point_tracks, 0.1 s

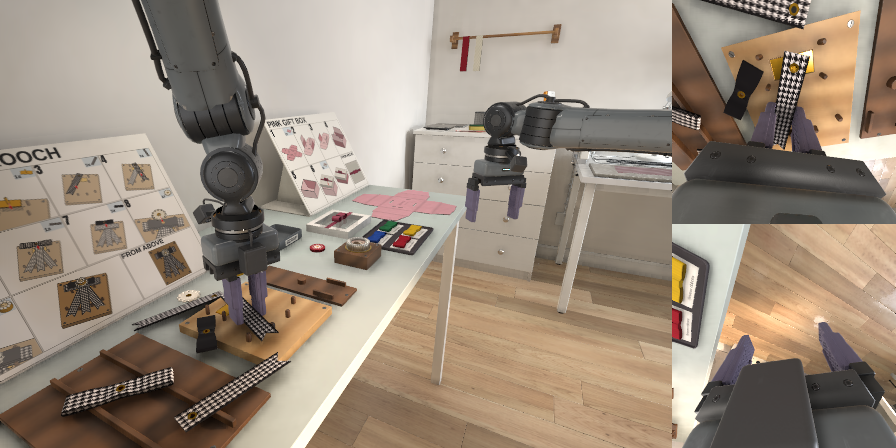R 356 -23 839, 1 94 34, 98 -7 16, 94. L -132 127 548, 1 94 34, 78 -22 58, 26. Base. Camera 344, -1 -94 -34
0: (498.8, 160.6, 0.798)
1: (468.0, 214.7, 0.830)
2: (513.8, 211.5, 0.848)
10: (238.9, 233.2, 0.507)
11: (260.3, 302.8, 0.561)
12: (232.1, 313.7, 0.535)
base: (0.000, 0.000, 0.000)

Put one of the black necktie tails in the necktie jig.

10: (238.4, 234.2, 0.506)
11: (258.2, 304.5, 0.559)
12: (233.5, 314.0, 0.536)
